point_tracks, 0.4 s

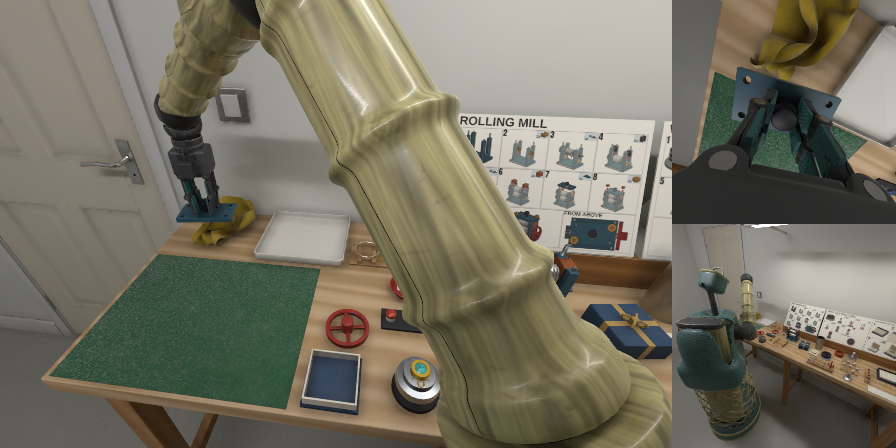R -326 -51 782, 0 81 58, 100 -1 2, 28. Base. Head -26 35. Camera 567, 0 -81 -58
0: (191.5, 157.4, 0.712)
1: (194.3, 202.6, 0.781)
2: (213.7, 202.4, 0.782)
base: (0.000, 0.000, 0.000)
head: (-0.451, 0.618)

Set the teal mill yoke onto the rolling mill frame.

0: (199.9, 155.8, 0.661)
1: (205.0, 205.3, 0.726)
2: (220.2, 203.3, 0.734)
head: (-0.449, 0.618)
